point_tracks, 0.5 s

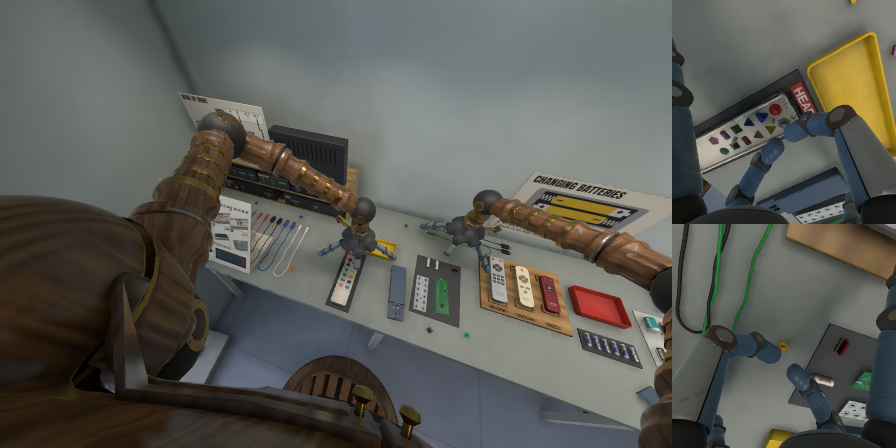R 482 105 937, -1 62 79, -72 54 -43, 17, tips 0 -19 163, 144 0 159, 0 18 163, -146 0 158. L 81 135 900, 0 62 78, 7 -78 62, 7, tips 0 13 163, 144 0 160, 0 -14 163, -146 0 158. Base. Head 20 52. Camera 842, 0 -62 -79
0: (463.5, 231.2, 0.842)
1: (452.6, 245.4, 0.945)
2: (448.1, 250.7, 0.929)
3: (0.000, -0.019, 0.163)
4: (0.144, 0.000, 0.159)
5: (0.000, 0.018, 0.163)
6: (-0.146, 0.000, 0.158)
10: (357.5, 239.8, 0.806)
11: (355.3, 253.7, 0.909)
12: (355.2, 259.6, 0.892)
13: (0.000, 0.013, 0.163)
14: (0.144, 0.000, 0.160)
15: (0.000, -0.014, 0.163)
16: (-0.146, 0.000, 0.158)
base: (0.000, 0.000, 0.000)
head: (0.349, 0.900)

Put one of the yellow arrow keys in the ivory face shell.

0: (463.5, 231.2, 0.842)
1: (452.6, 245.5, 0.945)
2: (448.2, 250.7, 0.929)
4: (0.146, 0.000, 0.158)
10: (351.2, 226.9, 0.831)
11: (349.0, 241.6, 0.934)
12: (350.2, 247.3, 0.917)
14: (0.147, 0.000, 0.157)
16: (-0.146, 0.000, 0.157)
head: (0.347, 0.900)
